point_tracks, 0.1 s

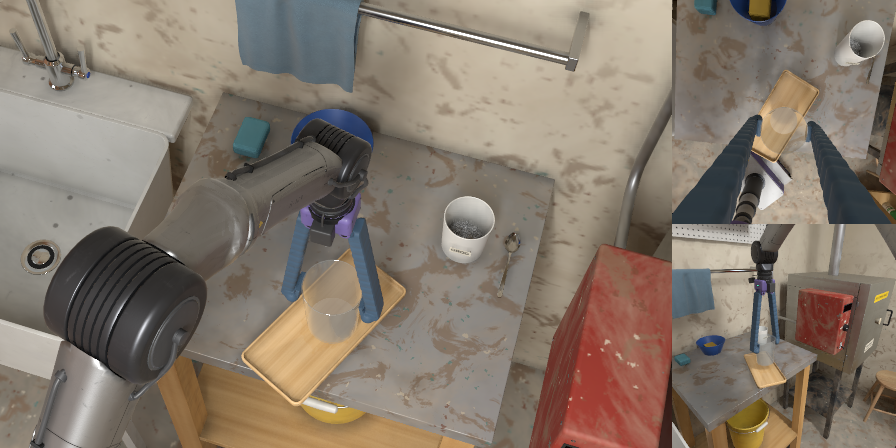R -6 121 1655, 0 51 86, 95 26 -15, 108. Camera 1634, 1 -50 -87
0: (330.7, 261.5, 1.552)
1: (295.3, 285.0, 1.665)
2: (367.6, 305.4, 1.645)

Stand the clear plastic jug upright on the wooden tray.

0: (325.0, 265.4, 1.573)
1: (292.3, 288.3, 1.685)
2: (358.2, 307.4, 1.668)
